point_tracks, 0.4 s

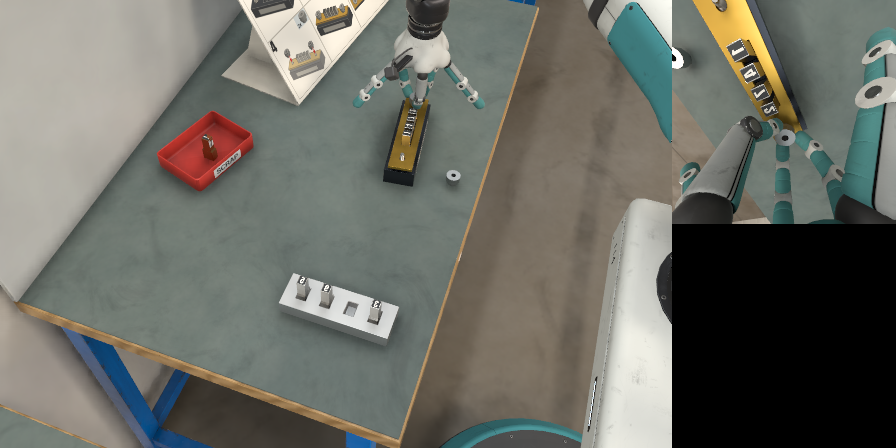R 154 -244 1267, 1 61 79, 2 -79 61, 22, tips 0 -16 148, 112 -36 130, 14 16 150, -13 15 149, -113 -37 129. Base. Camera 1783, 0 -61 -80
0: (421.8, 42.8, 1.172)
1: (416.3, 102.2, 1.255)
2: (415.2, 87.4, 1.280)
3: (0.000, -0.016, 0.148)
4: (0.112, -0.036, 0.130)
5: (0.014, 0.016, 0.150)
6: (-0.013, 0.015, 0.149)
7: (-0.113, -0.037, 0.129)
base: (0.000, 0.000, 0.000)

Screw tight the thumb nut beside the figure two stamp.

0: (420.9, 43.0, 1.173)
1: (409.5, 97.6, 1.263)
2: (419.8, 91.5, 1.274)
3: (0.000, -0.008, 0.145)
4: (0.112, -0.036, 0.129)
5: (0.012, 0.014, 0.148)
6: (-0.009, 0.012, 0.147)
